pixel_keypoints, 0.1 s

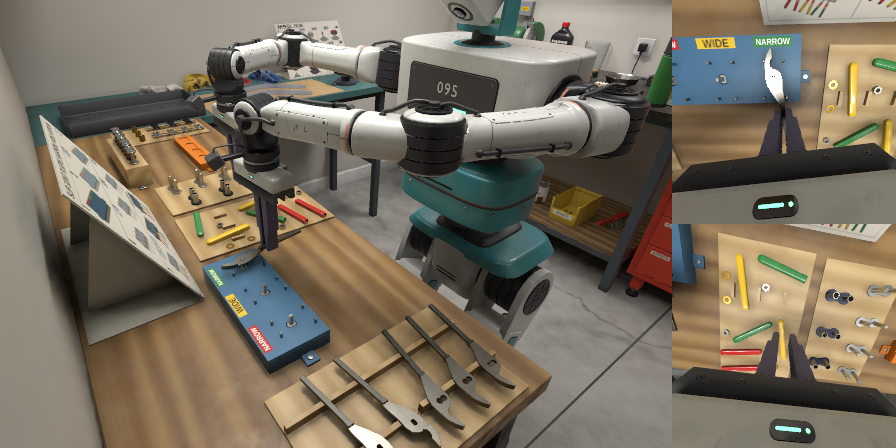R -231 -114 995, -1 85 53, -58 -43 69, 18. L -134 36 826, 0 85 52, -67 -39 63, 7. Base. Camera 521, 1 -85 -53

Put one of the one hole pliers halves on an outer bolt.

R398356500407431503402425497 L428449504430526501436532506 B500500500
